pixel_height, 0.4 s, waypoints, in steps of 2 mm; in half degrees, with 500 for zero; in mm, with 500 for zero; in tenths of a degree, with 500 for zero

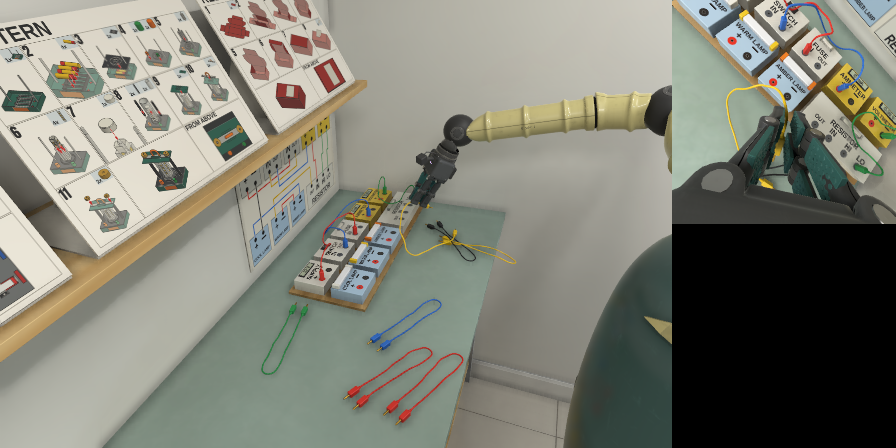R 210 669 1265, -44 90 3, -9 -8 99, 11. Base. Camera 1647, -3 51 86, 100 6 0

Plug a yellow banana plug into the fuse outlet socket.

R397191496497521546489 B500500500
